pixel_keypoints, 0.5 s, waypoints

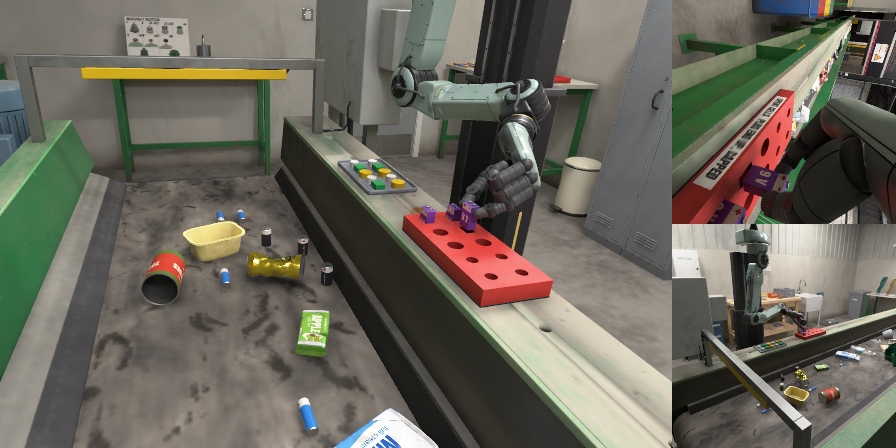R 247 -33 859, -80 59 -5, 38 46 -80, 10, tips 23 35 149, 22 74 150, 8 54 75, -13 52 67. Base. Camera 590, 5 -91 -41

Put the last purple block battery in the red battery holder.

R690413502634469497640476507t500514497i501487496m500500501r500500499 B500500500
